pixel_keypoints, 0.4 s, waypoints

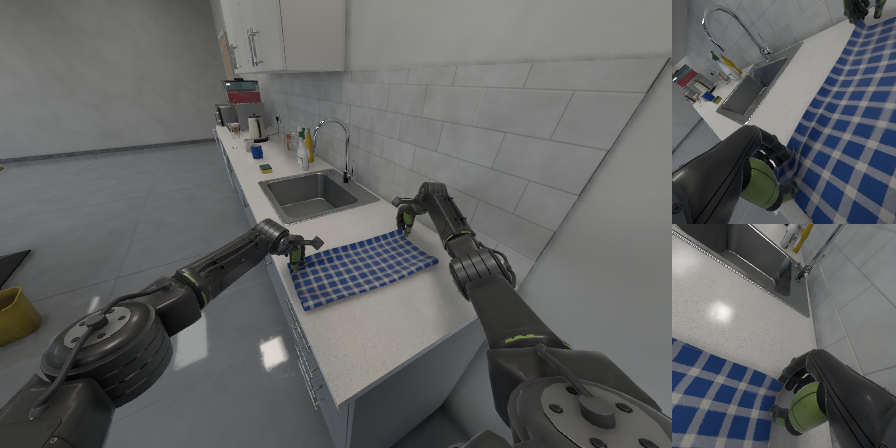R 258 25 854, 2 86 52, -17 -51 85, 30, tips 15 25 124, 21 70 125, 4 69 125, -13 68 121, -27 70 109. L -119 124 703, 0 80 59, -12 59 -80, 27, tips 15 -25 124, 21 -68 125, 4 -67 126, -13 -68 122, -28 -70 109. Head -28 33. Camera 524, 0 -84 -55

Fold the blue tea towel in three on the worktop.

R570465502566509515563501502t500501500i500498501m500499500r500500500l500500500 L453512502457561514460547501t500499500i500500500m500500500r500500500l500500500 E500501
